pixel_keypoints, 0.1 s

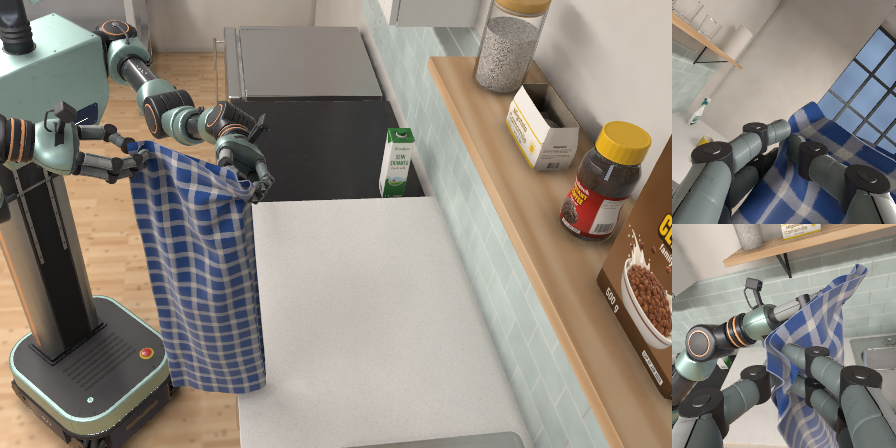R -301 -104 1008, 84 7 54, 27 80 -53, 0, tips 0 -8 146, 12 6 148, -12 6 148. L -133 -55 1026, 25 53 -81, -76 -41 -51, 0, tips 0 8 146, 12 -3 148, -12 -4 146. Camera 2194, 9 -73 -68

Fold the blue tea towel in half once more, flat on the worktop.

R214382498299391498300406498t500519490i500484493m500484493 L402394496406443496417452496t500482491i500516492m500511494
